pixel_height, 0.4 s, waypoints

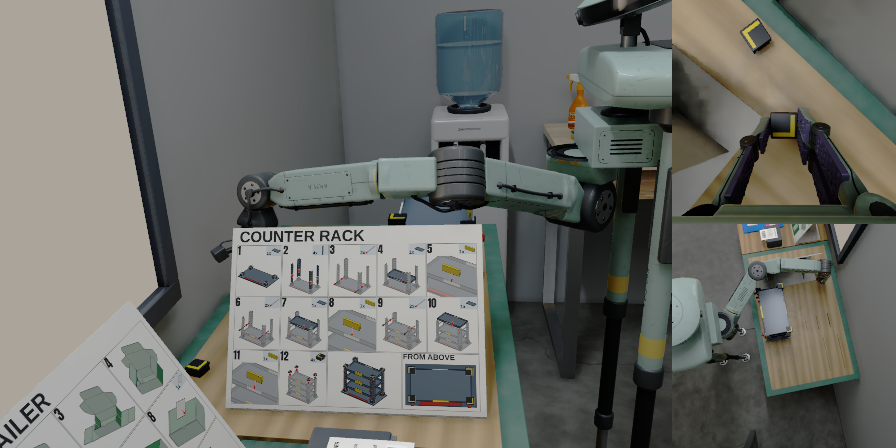R -211 557 1081, -19 97 -11, -50 0 86, 33. Base. Camera 627, -2 33 94, 100 7 0

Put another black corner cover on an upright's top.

R303254158494527513467 B500500500
